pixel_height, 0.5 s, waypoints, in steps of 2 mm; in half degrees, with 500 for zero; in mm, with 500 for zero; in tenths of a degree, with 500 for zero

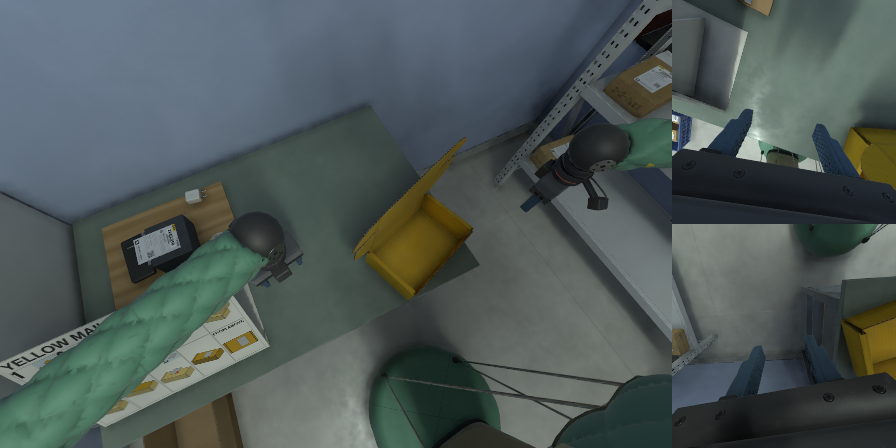R 471 693 354, 0 100 -1, -82 0 -57, 50. L -142 672 175, 0 100 0, 81 0 59, 75. Base. Camera 1655, -3 92 39, 100 3 0

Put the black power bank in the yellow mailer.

R534200481 L280270491 B545531460
